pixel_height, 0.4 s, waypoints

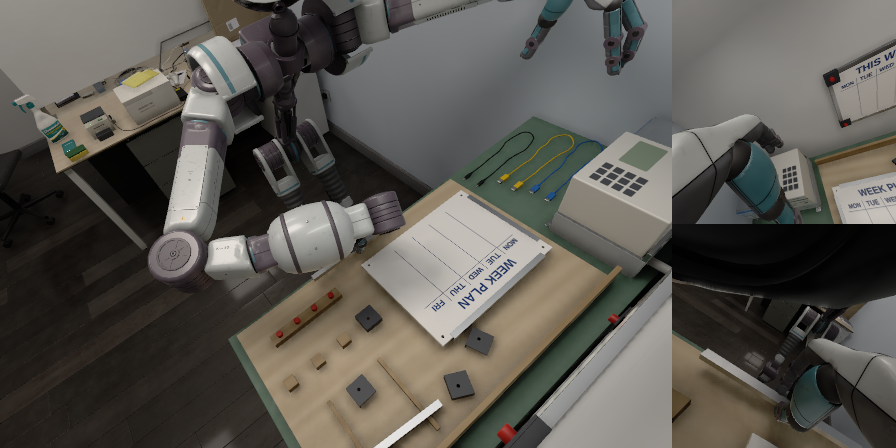R -92 830 616, -2 100 2, -60 -3 80, 10, tips 21 42 153, 30 73 154, 6 73 154. L 357 372 640, 0 100 0, -78 0 62, 119, tips 22 14 152, 30 -130 154, 6 -130 154. Base. Camera 891, -13 76 64, 98 18 0

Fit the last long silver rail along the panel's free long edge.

R359232117500528500490t502514496i499490496m500495498 L570055520 B500500500
